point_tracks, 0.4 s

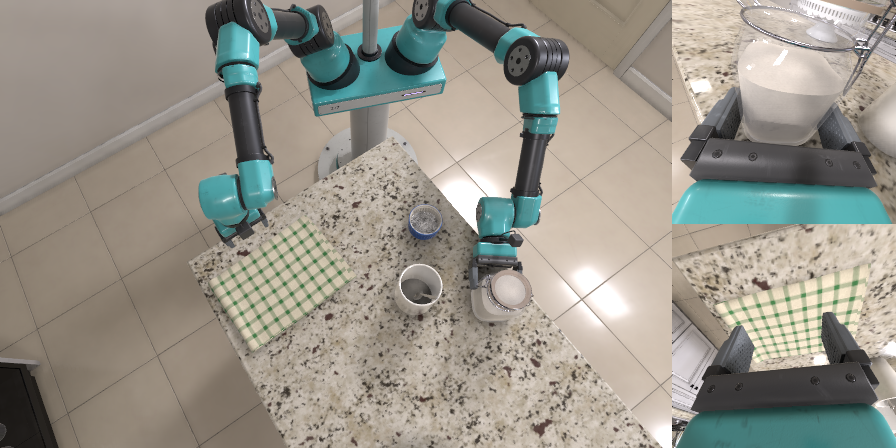R -221 14 1002, 5 36 93, 83 -53 16, 85. L 396 153 1018, -7 96 -26, -100 -6 8, 93. Camera 1072, -6 -37 -93
0: (230.7, 209.4, 0.890)
1: (226.0, 240.1, 0.993)
2: (263.3, 217.4, 1.010)
10: (493.0, 237.7, 1.050)
11: (471.2, 283.0, 1.022)
12: (517.6, 286.1, 1.014)

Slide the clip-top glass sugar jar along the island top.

0: (230.6, 209.3, 0.890)
1: (226.0, 240.1, 0.993)
2: (263.2, 217.3, 1.010)
10: (493.1, 237.4, 1.050)
11: (470.7, 282.5, 1.022)
12: (517.7, 286.0, 1.013)
